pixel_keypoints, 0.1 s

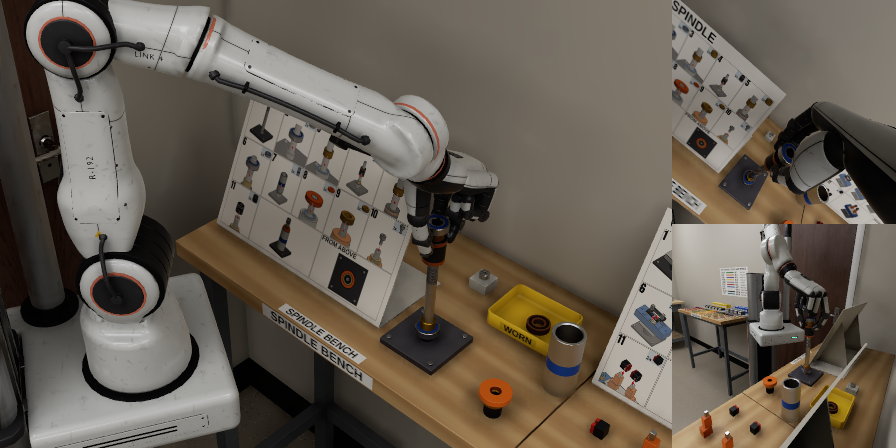R 150 17 1417, 1 78 62, 58 -51 63, 26, tips 21 41 177, 34 88 178, 9 89 178, -15 61 79, -31 60 72. Base. Camera 1078, 1 -80 -60

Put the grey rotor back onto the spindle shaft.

R602421500592526504602509497t501518495i498490497m500491497r500500500l501500500 B500500500
